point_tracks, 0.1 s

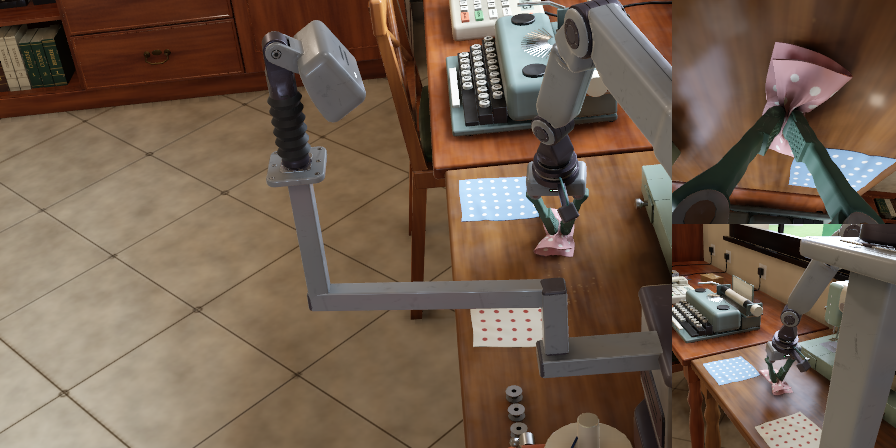R 353 1 1771, 19 66 72, -97 0 25, 2. Camera 1035, -14 -83 -55
0: (554.8, 170.5, 1.684)
1: (565.4, 223.4, 1.768)
2: (551.0, 223.4, 1.774)

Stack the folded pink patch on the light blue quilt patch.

0: (553.8, 157.1, 1.673)
1: (563.9, 210.9, 1.757)
2: (550.5, 210.9, 1.762)
